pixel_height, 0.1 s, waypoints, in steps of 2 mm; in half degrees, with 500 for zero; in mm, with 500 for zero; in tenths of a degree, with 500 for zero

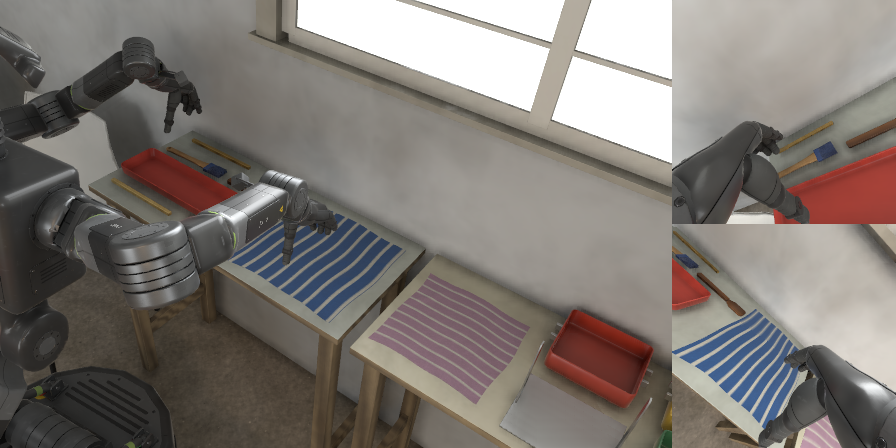R -13 818 918, 0 100 0, 47 0 88, 96, tips 15 -12 123, 21 106 124, 4 106 125, -13 107 122, -28 104 102. L -331 797 1339, 0 100 0, -47 0 -88, 91, tips 15 12 123, 19 -106 124, 4 -83 122, -13 -89 122, -28 -97 106. Base. Camera 1757, 4 64 77, 100 -7 0

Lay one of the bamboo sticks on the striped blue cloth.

R301241470500500500500 L182117480500500500483i497500500m501538465r502548467l506547493
